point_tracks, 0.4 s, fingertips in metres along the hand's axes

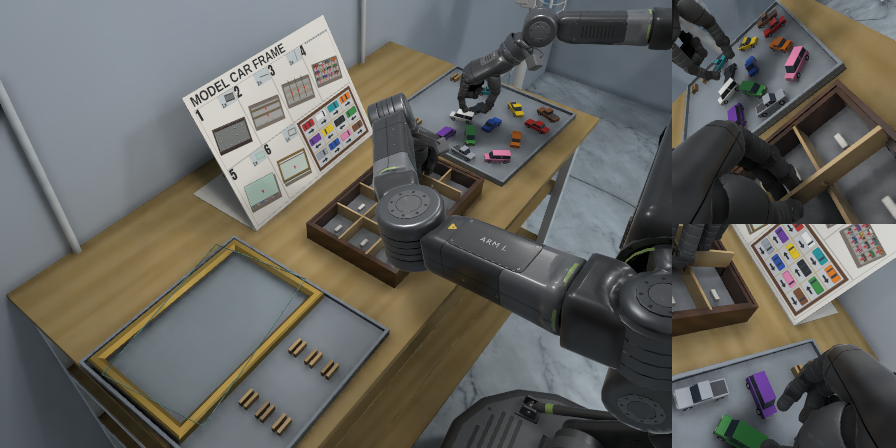R 320 -268 1352, 1 70 71, -99 -6 8, 15, tips 15 25 124, 16 68 125, 6 44 74, -10 40 66, -22 39 59. L 178 -105 1243, -1 70 72, -66 53 -53, 1, tips 16 -39 125, 24 -55 125, 7 -55 126, -10 -41 62, -21 -40 56. Base. Camera 868, -1 -71 -71
0: (482.5, 60.0, 1.267)
1: (481.7, 107.3, 1.350)
2: (466.2, 106.5, 1.353)
3 thumb: (0.015, 0.025, 0.124)
4 index: (0.016, 0.068, 0.125)
5 middle: (0.006, 0.044, 0.074)
6 ring: (-0.010, 0.040, 0.066)
7 little: (-0.022, 0.039, 0.059)
10: (425.8, 127.1, 1.157)
11: (416.2, 175.7, 1.237)
12: (421.9, 170.9, 1.248)
13 thumb: (0.016, -0.039, 0.125)
14 index: (0.024, -0.055, 0.125)
15 middle: (0.007, -0.055, 0.126)
16 ring: (-0.010, -0.041, 0.062)
17 little: (-0.021, -0.040, 0.056)
base: (0.000, 0.000, 0.000)

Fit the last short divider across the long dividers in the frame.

0: (482.6, 60.0, 1.267)
1: (481.7, 107.3, 1.350)
2: (466.2, 106.5, 1.353)
4 index: (0.015, 0.068, 0.125)
6 ring: (-0.010, 0.040, 0.065)
7 little: (-0.021, 0.039, 0.059)
10: (425.1, 132.2, 1.166)
11: (415.8, 180.0, 1.246)
12: (421.2, 175.4, 1.257)
13 thumb: (0.016, -0.052, 0.120)
14 index: (0.023, -0.049, 0.123)
15 middle: (0.006, -0.047, 0.123)
16 ring: (-0.010, -0.041, 0.059)
17 little: (-0.021, -0.041, 0.054)
